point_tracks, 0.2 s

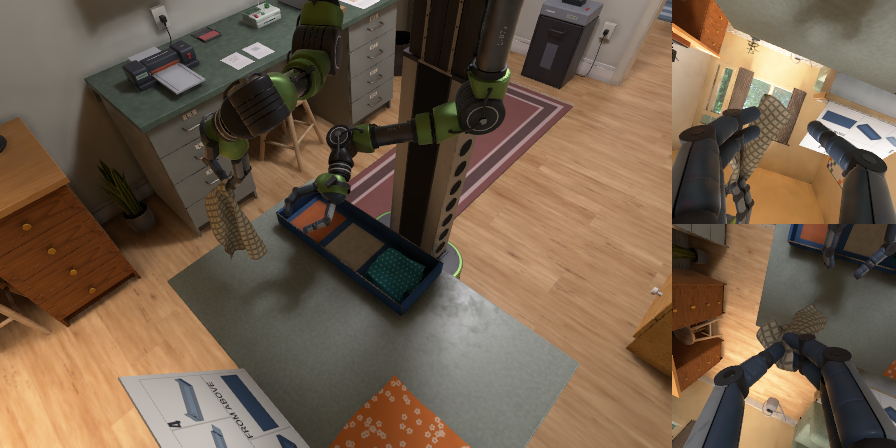R -223 -93 825, -17 55 82, 91 41 -8, 0, tips 0 -7 146, 12 7 148, -12 6 148. L -93 -14 1004, -71 68 -16, 69 67 -27, 52, tips 0 35 146, 12 -34 147, -12 -34 147. Base. Camera 950, -7 -64 -77
0: (223.1, 134.8, 0.727)
1: (221.9, 175.5, 0.826)
2: (230.6, 179.4, 0.824)
3: (0.000, -0.007, 0.146)
4: (0.012, 0.007, 0.148)
5: (-0.012, 0.006, 0.148)
10: (332.2, 185.3, 1.023)
11: (307.5, 227.1, 0.994)
12: (288.2, 208.0, 1.014)
13: (0.000, 0.035, 0.146)
14: (0.012, -0.034, 0.147)
15: (-0.012, -0.034, 0.147)
base: (0.000, 0.000, 0.000)

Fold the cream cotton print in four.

0: (223.0, 134.7, 0.727)
1: (221.8, 175.4, 0.826)
2: (230.5, 179.3, 0.824)
3: (0.000, 0.005, 0.142)
4: (0.012, -0.002, 0.144)
5: (-0.012, -0.004, 0.144)
10: (331.4, 189.5, 1.031)
11: (304.5, 229.5, 1.003)
12: (286.0, 208.1, 1.012)
